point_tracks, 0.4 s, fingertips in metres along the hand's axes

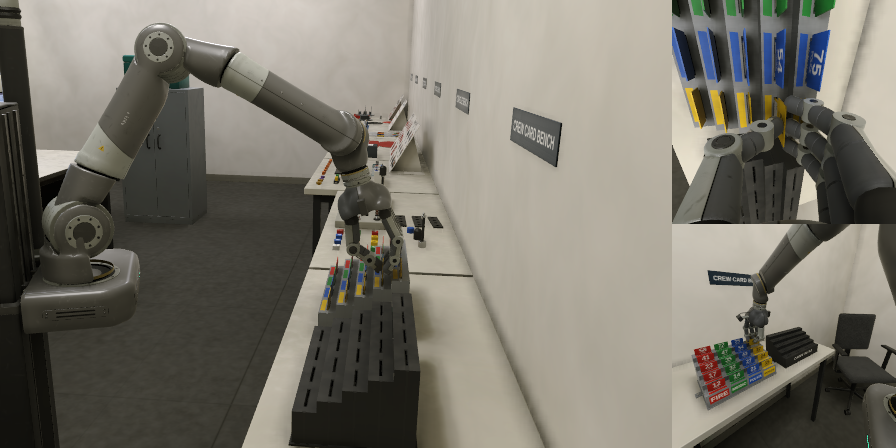R 98 78 1287, 30 93 22, 95 -27 -15, 0, tips 0 -12 175, 30 9 177, 0 9 177, -30 9 178. Base. Camera 567, 2 -97 -26
0: (365.0, 207.2, 1.261)
1: (376.7, 260.9, 1.289)
2: (385.7, 258.5, 1.286)
3 thumb: (0.000, -0.012, 0.175)
4 index: (0.030, 0.009, 0.177)
5 middle: (0.000, 0.009, 0.177)
6 ring: (-0.030, 0.009, 0.178)
base: (0.000, 0.000, 0.000)

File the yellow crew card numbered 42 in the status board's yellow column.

0: (356.5, 216.9, 1.268)
1: (376.0, 268.2, 1.293)
2: (384.5, 264.6, 1.289)
3 thumb: (0.000, -0.002, 0.170)
4 index: (0.030, 0.004, 0.176)
5 middle: (0.000, 0.005, 0.175)
6 ring: (-0.030, 0.003, 0.176)
